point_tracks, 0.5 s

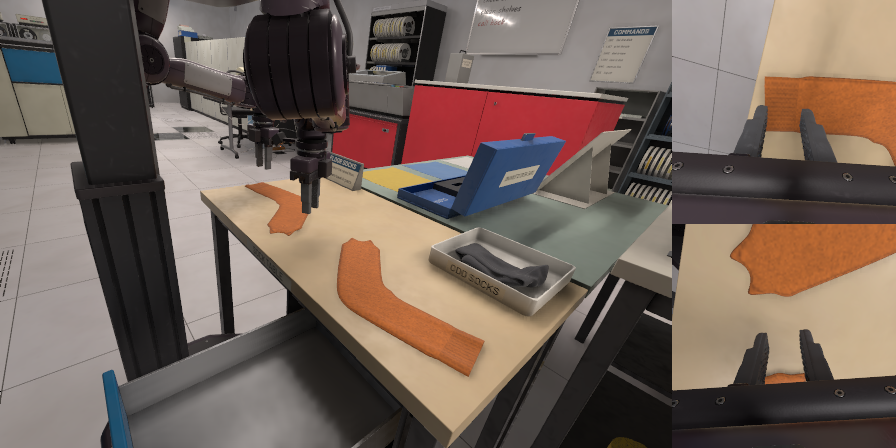R -60 -44 741, -5 90 42, 38 -38 85, 30. L -238 -197 1032, -9 90 42, 76 33 -56, 32. Base. Camera 530, 8 -90 -42
0: (310.4, 153.8, 0.690)
1: (304.7, 208.1, 0.719)
2: (314.2, 201.1, 0.762)
10: (262.5, 125.5, 0.982)
11: (267.8, 165.0, 1.018)
12: (257.8, 161.4, 1.047)
base: (0.000, 0.000, 0.000)

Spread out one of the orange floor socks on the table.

0: (284.3, 155.7, 0.714)
1: (280.9, 208.5, 0.741)
2: (286.1, 201.2, 0.787)
10: (257.1, 131.4, 0.972)
11: (262.7, 171.0, 1.009)
12: (253.0, 167.5, 1.035)
